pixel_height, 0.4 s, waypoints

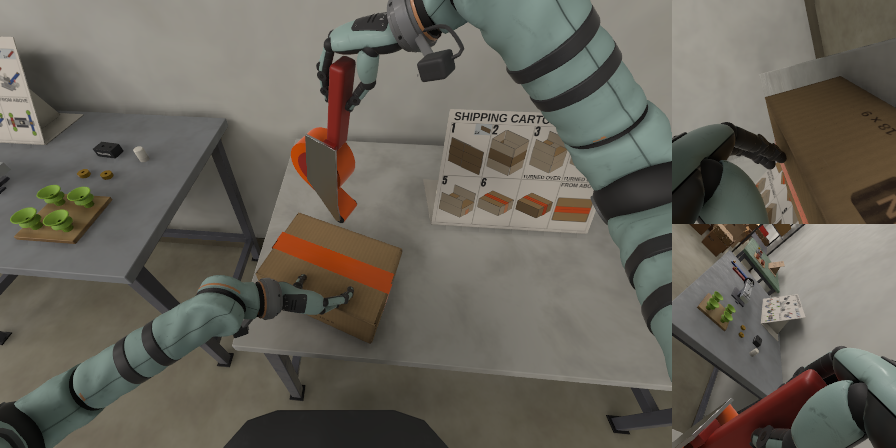R 6 186 381, -19 96 22, -88 -26 40, 16, tips 16 24 104, 18 52 106, 3 51 105. L -23 506 266, 36 56 74, -92 7 39, 81, tips 11 7 102, 18 -84 105, 3 -90 105. Base. Head 0 45. Camera 620, 0 77 64, 100 0 0

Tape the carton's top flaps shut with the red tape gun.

R270101417502500501485t502532486i499477489m501490494 L323286106500500502486t506499501i506511502m499500500 B500500500
